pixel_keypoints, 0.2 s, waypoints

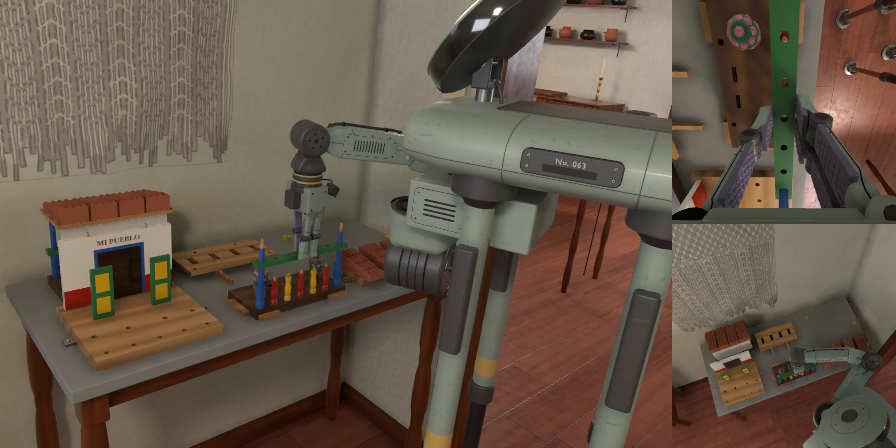R -73 53 1278, -8 94 32, 64 30 -71, 21. Base. Camera 590, 7 -94 -33

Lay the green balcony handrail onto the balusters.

R470472506463547500469551512 B500500500
